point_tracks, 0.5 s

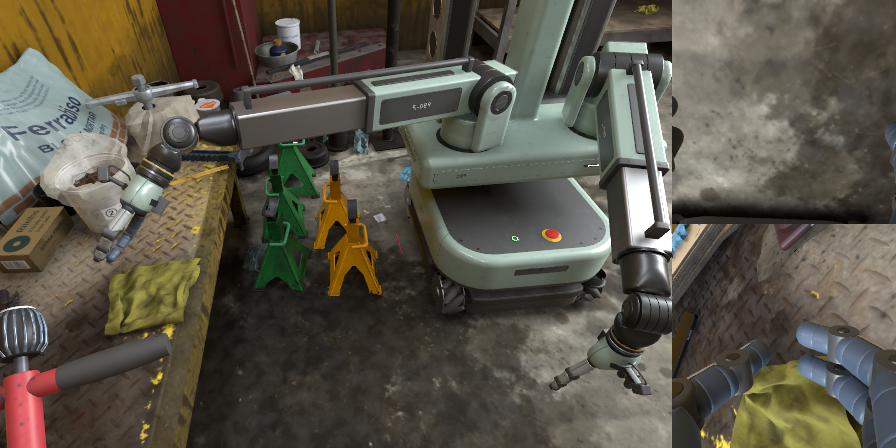R -406 49 703, -50 86 -12, -27 -3 96, 16, tips 0 -17 145, 12 16 146, -12 16 147. L 533 328 834, 4 73 68, -100 8 -3, 126, tips 0 75 145, 12 -74 147, -12 -74 147. Camera 1024, -4 -73 -68
0: (141.4, 192.6, 0.716)
1: (100.7, 251.8, 0.685)
2: (106.7, 249.9, 0.720)
3: (0.000, -0.017, 0.145)
4: (0.012, 0.016, 0.146)
5: (-0.012, 0.016, 0.147)
10: (615.6, 350.5, 0.753)
11: (556.2, 383.5, 0.832)
12: (624.8, 376.9, 0.836)
13: (0.000, 0.075, 0.145)
14: (0.012, -0.074, 0.147)
15: (-0.012, -0.074, 0.147)

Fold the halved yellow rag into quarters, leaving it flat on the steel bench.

0: (148.9, 191.6, 0.697)
1: (111.3, 256.1, 0.667)
2: (115.6, 246.6, 0.723)
3: (0.000, -0.035, 0.145)
4: (0.012, 0.034, 0.146)
5: (-0.012, 0.034, 0.147)
10: (615.6, 350.5, 0.753)
11: (556.2, 383.5, 0.832)
12: (624.8, 377.0, 0.836)
